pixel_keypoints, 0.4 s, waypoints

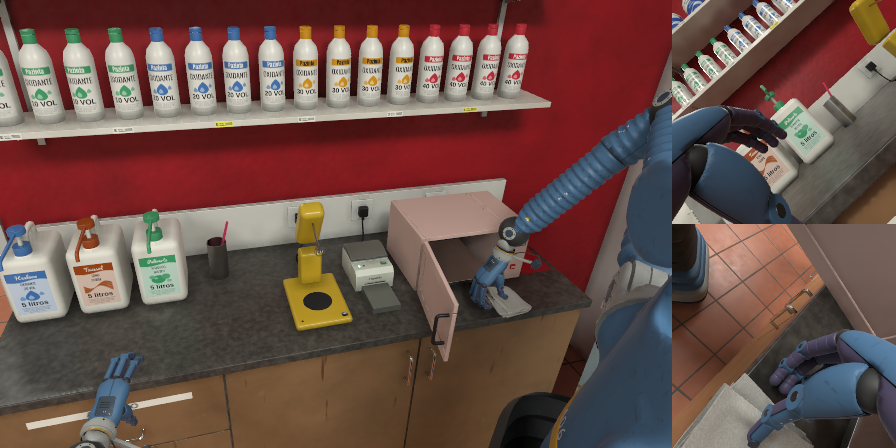R 492 233 1473, 31 77 56, -90 43 -8, 46, tips 15 11 144, 23 72 142, 6 72 142, -11 72 138. L -463 385 1105, -6 18 98, 2 98 -18, 116, tips 15 27 139, 23 -111 142, 6 -111 142, -10 -112 137. Camera 1821, 3 -87 -50

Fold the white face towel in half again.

R653575506669607505651622506i500500500 L280761500
